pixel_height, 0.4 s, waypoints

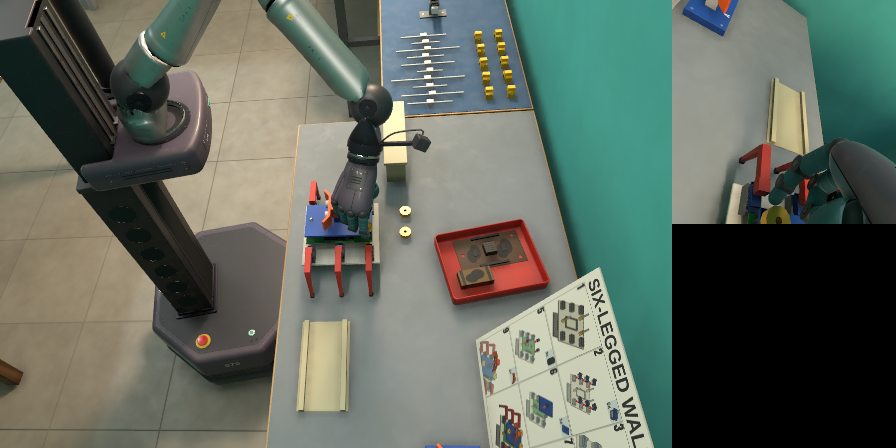R -41 857 602, 0 100 0, -37 0 -93, 14, tips 7 26 124, 24 66 126, 7 44 73, -10 40 64, -22 40 58. Base. Camera 972, -9 81 58, 99 12 0

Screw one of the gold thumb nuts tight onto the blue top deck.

R365224115500500500486t502518499i501482496m500500500r500500499l500500500 B500500500
